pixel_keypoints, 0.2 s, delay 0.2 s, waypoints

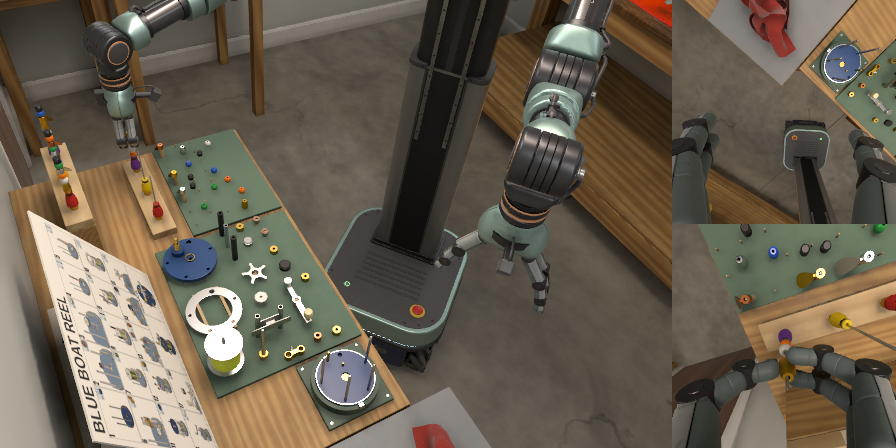R -451 -185 1322, -7 66 75, 23 74 -63, 5, tips 0 -12 129, 12 10 130, -12 10 130. L 225 82 879, -7 66 75, -92 -34 21, 126, tips 0 75 145, 12 -74 147, -12 -74 147. Base. Camera 1007, 7 -66 -75

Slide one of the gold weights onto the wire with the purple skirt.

R286318512296379510297387513i500500500m500500500 L677502500605556500702610500
